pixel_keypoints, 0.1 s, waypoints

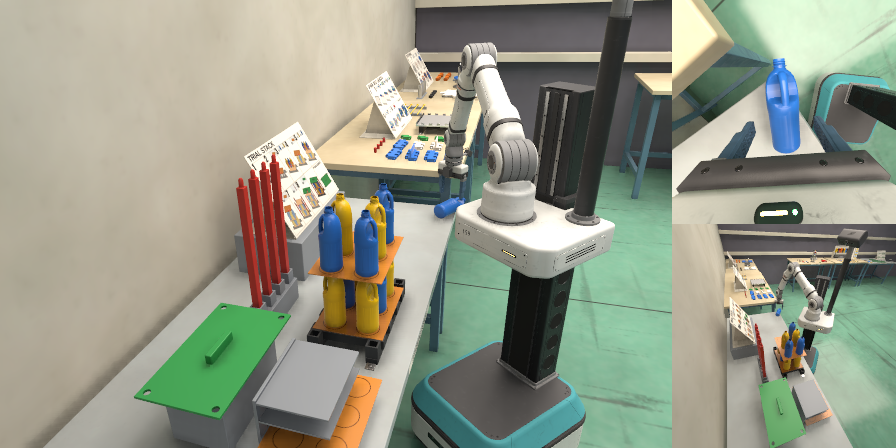R 461 -126 2003, 4 90 43, 67 29 -68, 84. Base. Camera 868, -5 -90 -43

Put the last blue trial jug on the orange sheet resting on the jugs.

R615410501603448501624457501 B500500500
